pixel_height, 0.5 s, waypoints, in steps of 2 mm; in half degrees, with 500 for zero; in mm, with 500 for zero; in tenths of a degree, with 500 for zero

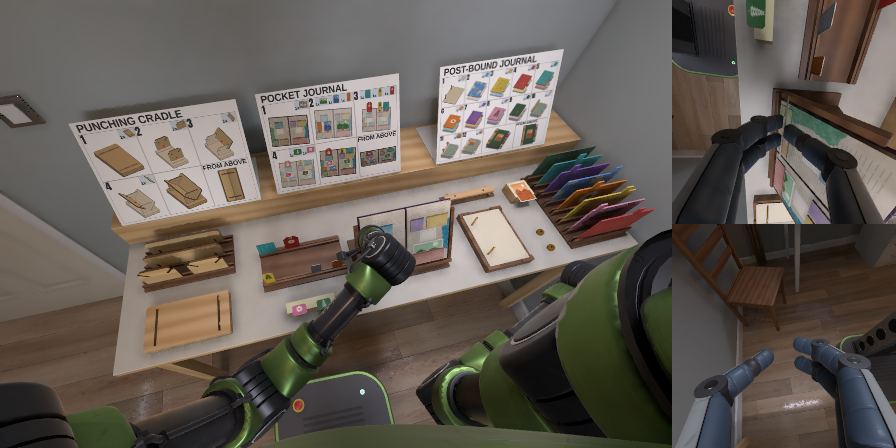R 587 706 65, 13 71 -69, -99 4 -15, 21, tips 0 -20 145, 12 18 147, -12 18 146. L 85 721 333, 3 99 12, -24 -11 97, 0, tips 0 7 145, 12 -8 146, -12 -8 147. Base. Camera 1704, 0 85 53, 100 0 0

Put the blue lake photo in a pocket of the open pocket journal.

R616375499t500500500i500500500m500500500 L394255489504500501500t500495498i500503499m500504499 B500500500
